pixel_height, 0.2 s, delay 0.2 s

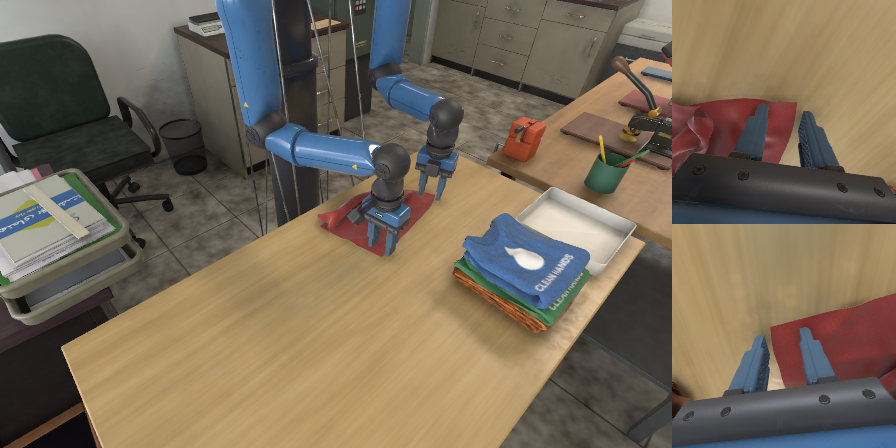R 110 630 639, 1 100 0, -76 0 65, 37. L 260 629 841, 0 100 0, 89 0 -45, 37. Base. Camera 650, 0 66 75, 100 0 0

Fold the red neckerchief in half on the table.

R381246011500500500497 L429194012500500499497 B500500500
